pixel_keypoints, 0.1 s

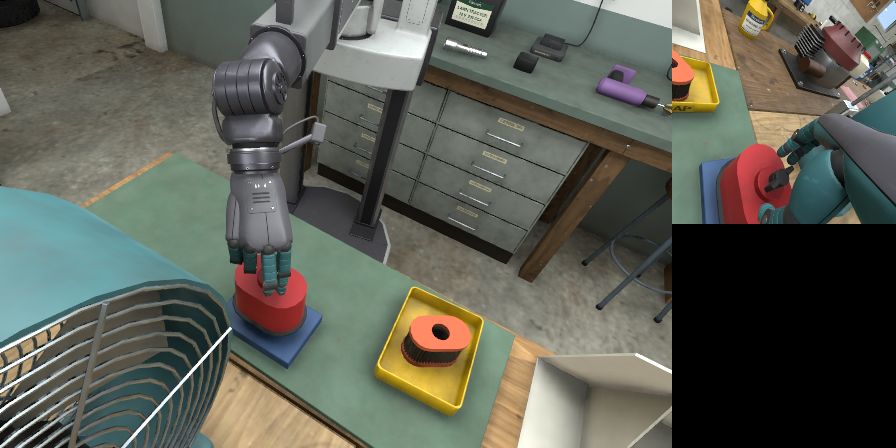R -89 58 565, -14 69 71, 24 72 -65, 55, tips 15 13 122, 23 82 123, 6 83 123, -9 32 78, -18 32 70. Camera 610, 13 -69 -71

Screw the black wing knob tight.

R436467497422533493447594504t500500500i500500500m500500500r500499499l500500500
